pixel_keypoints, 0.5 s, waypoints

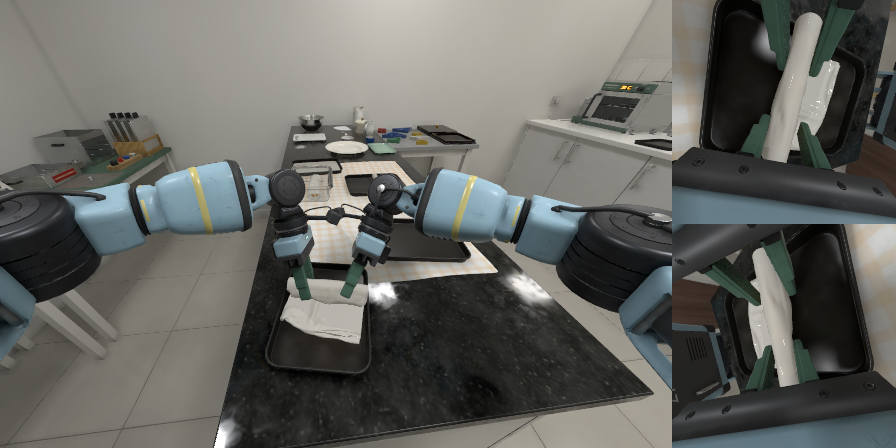R 23 132 463, -40 91 8, 8 -5 100, 26. L -59 133 469, 21 95 22, -9 24 -97, 40. Base. Head 0 35. Camera 412, 0 -82 -57

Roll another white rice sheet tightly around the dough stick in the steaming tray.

R534515499510599507511589493 L457512500468602510474583491 B500500500
